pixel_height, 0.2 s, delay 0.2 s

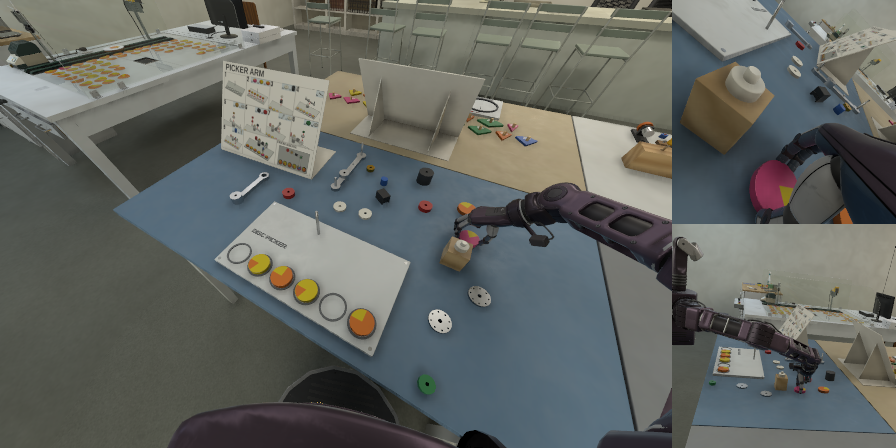R 362 495 356, 0 100 0, -83 0 56, 45, tips 13 11 104, 20 68 105, 5 68 105, -8 33 53, -18 33 48. Base. Camera 512, 0 78 63, 100 0 0

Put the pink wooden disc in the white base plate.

R472232035500500500485t501519497i499489498m500489498r500500498l501500497
